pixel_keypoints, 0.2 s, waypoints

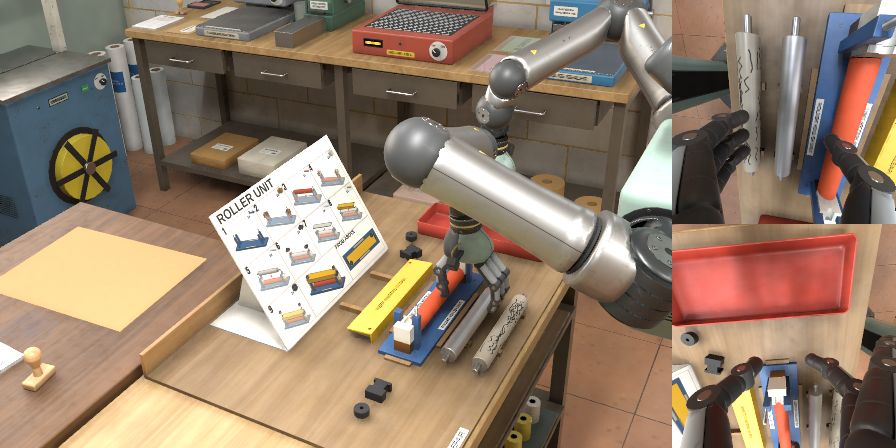R 336 -26 1712, 6 87 49, 86 21 -47, 48, tips 0 -34 145, 23 101 131, 0 32 146, -23 102 130. L 260 136 1510, 14 89 44, -85 -12 52, 86, tips 0 56 145, 23 -47 146, 0 -48 146, -23 -48 146. Base. Camera 1825, -5 -87 -49

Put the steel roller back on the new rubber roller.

R655406500637476501668485499t500500500i500503498r500500500 L629525502613601499656613505t500491500i500512500m500512500r500512500 B500500500
